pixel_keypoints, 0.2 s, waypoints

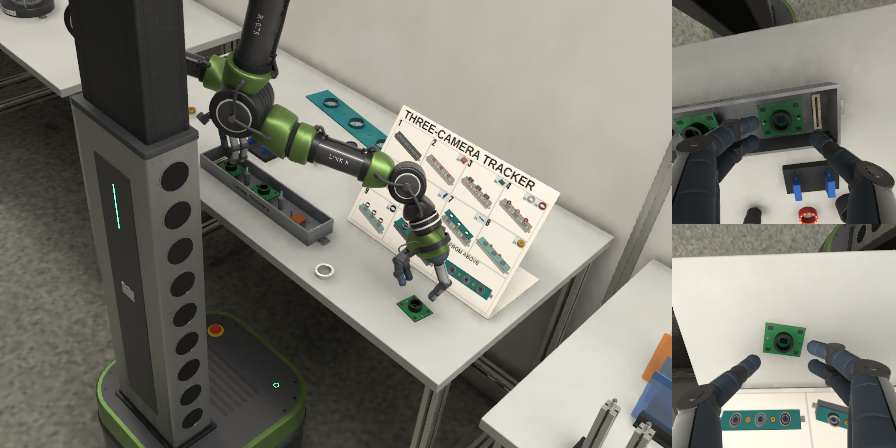R 170 126 1533, -8 77 64, -74 -47 47, 51, tips 0 -34 146, 12 33 147, -12 34 147. L -260 -181 1853, -7 78 63, -51 -57 65, 54, tips 0 37 146, 12 -35 147, -12 -34 147. Base. Camera 1123, 8 -77 -63

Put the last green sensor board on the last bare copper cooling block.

R591525500597605499567577501t500500500i500501500m500500500 L406294502399346503413371501t500502500i500497500m500496500 B500500500
